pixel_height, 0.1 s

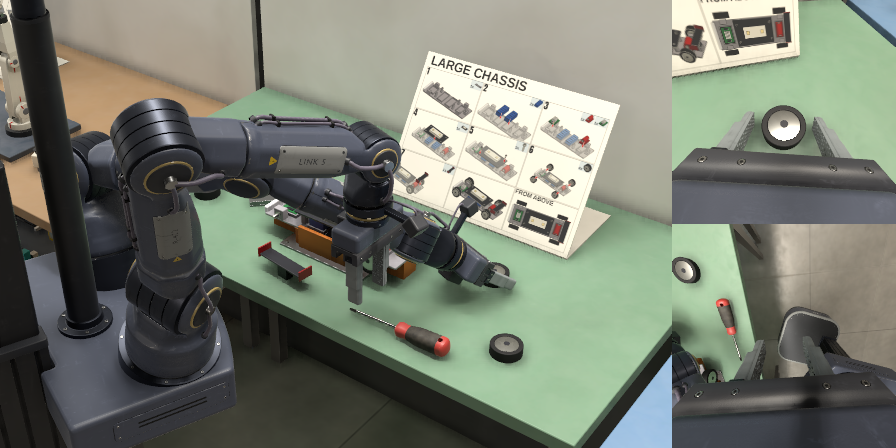R 36 884 1201, 0 100 0, -62 0 -78, 48. L 276 1082 1511, 69 60 41, 51 0 -86, 76. Base. Camera 1101, -1 54 84, 100 1 0

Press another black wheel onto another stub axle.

R366285217 L493272016500500500500 B500500500
